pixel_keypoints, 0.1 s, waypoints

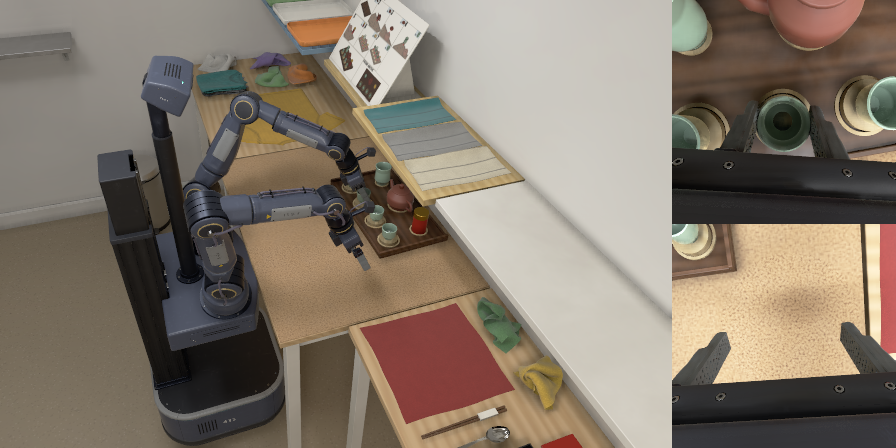R 62 79 1534, 35 61 71, 34 62 -71, 110. L 101 -104 1869, 42 64 64, 14 65 -74, 48. Base. Camera 1993, 3 -76 -65

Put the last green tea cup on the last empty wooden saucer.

R506502500513518500529563500 L514418501530462503526447499
